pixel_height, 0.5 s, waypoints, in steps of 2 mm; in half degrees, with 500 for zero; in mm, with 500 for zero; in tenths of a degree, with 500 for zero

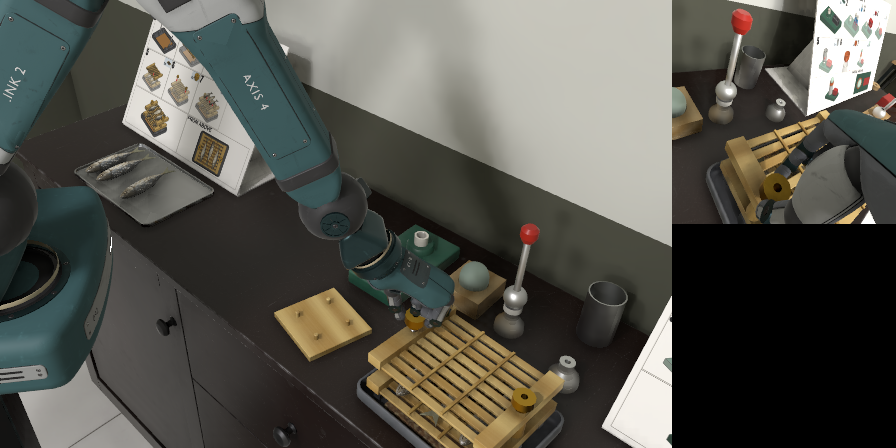R 111 629 640, -1 96 27, 95 8 -29, 13, tips 15 26 124, 16 65 125, 6 44 66. Base. Camera 1597, 0 60 80, 100 -1 0

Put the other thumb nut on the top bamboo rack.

R415317483500500500487t501504499i501495499m500500501 B500500500
